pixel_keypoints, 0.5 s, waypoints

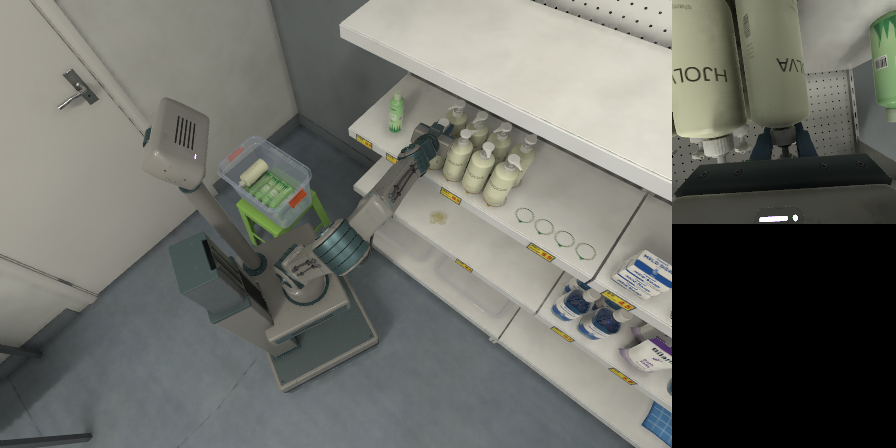R 330 -297 1072, 55 -58 60, -82 -49 29, 28. Base. Camera 1890, -9 -46 -88

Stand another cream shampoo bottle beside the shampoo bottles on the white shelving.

R590379501616359497598347501 B500500500
